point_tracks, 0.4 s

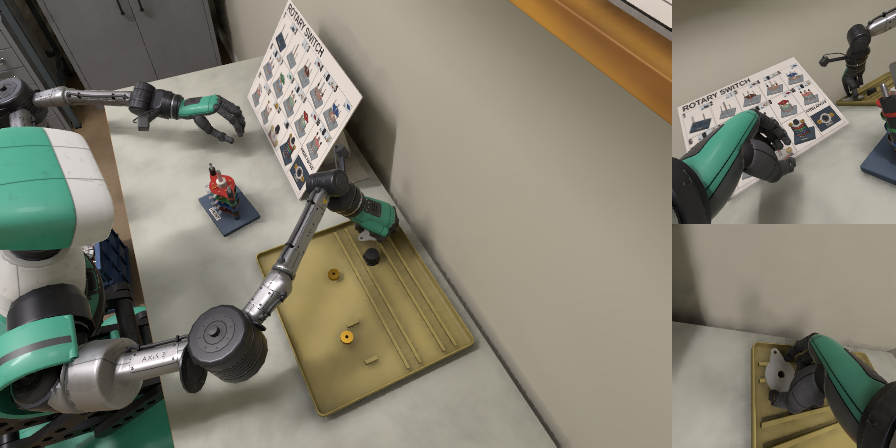R 89 13 956, 0 48 88, 100 7 -4, 31, tips 15 16 124, 15 80 126, 7 44 63, -10 41 57, -21 40 52. L -252 -221 1039, 63 57 53, -78 47 42, 20, tips 15 -30 124, 21 -64 125, 4 -65 125, -12 -65 122, -27 -67 109. Base. Camera 806, 2 -58 -82
0: (378.9, 201.2, 0.850)
1: (362.9, 227.9, 0.957)
2: (385.4, 229.5, 0.955)
3: (0.015, 0.016, 0.124)
4: (0.015, 0.080, 0.126)
5: (0.007, 0.044, 0.063)
6: (-0.010, 0.041, 0.057)
7: (-0.021, 0.040, 0.052)
10: (194.1, 98.6, 0.975)
11: (227.7, 138.3, 1.047)
12: (238.6, 129.4, 1.030)
13: (0.015, -0.030, 0.124)
14: (0.021, -0.064, 0.125)
15: (0.004, -0.065, 0.125)
16: (-0.012, -0.065, 0.122)
17: (-0.027, -0.067, 0.109)
base: (0.000, 0.000, 0.000)

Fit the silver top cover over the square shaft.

0: (378.9, 197.9, 0.842)
1: (365.9, 225.4, 0.948)
2: (382.1, 226.6, 0.946)
3: (0.015, 0.027, 0.123)
4: (0.016, 0.069, 0.124)
5: (0.007, 0.045, 0.063)
6: (-0.010, 0.044, 0.056)
7: (-0.021, 0.042, 0.051)
10: (194.1, 98.6, 0.975)
11: (227.6, 138.3, 1.047)
12: (238.6, 129.4, 1.030)
13: (0.015, -0.029, 0.124)
15: (0.004, -0.064, 0.125)
